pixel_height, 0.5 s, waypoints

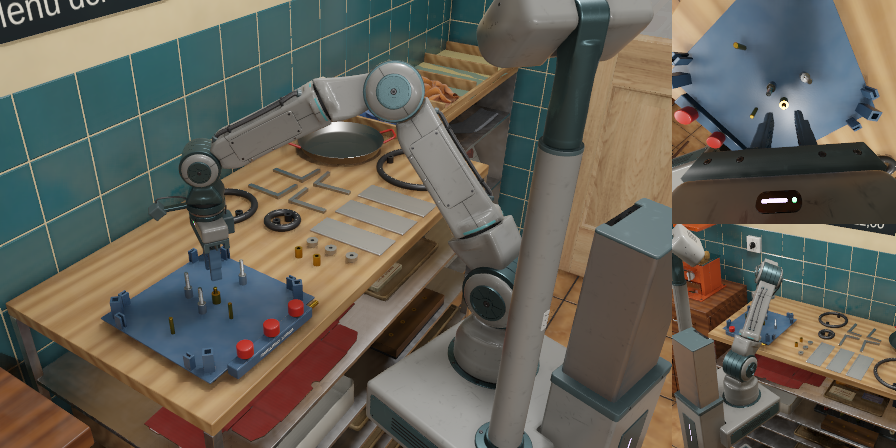R -233 747 1047, 0 100 0, -40 0 91, 29. Base. Camera 845, 0 53 85, 100 0 0

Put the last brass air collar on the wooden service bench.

R215293037 B500500500
